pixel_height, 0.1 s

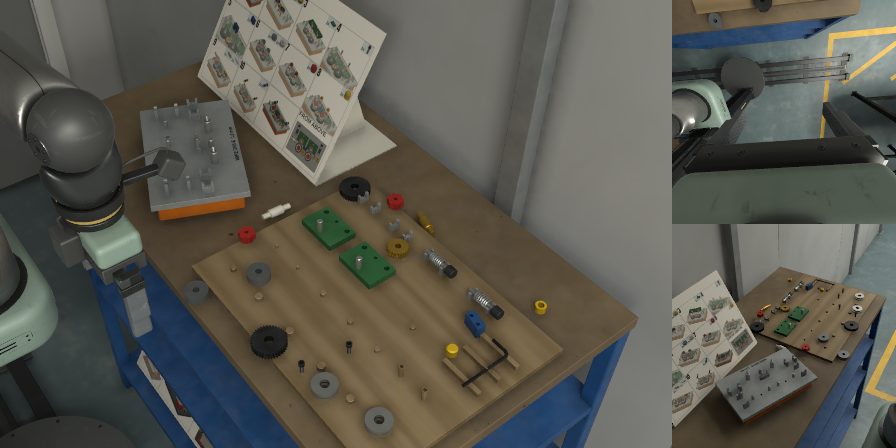R -241 713 612, 0 100 0, 60 0 -80, 110. Base. Camera 1040, 0 71 71, 100 0 0

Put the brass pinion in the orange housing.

R119286327
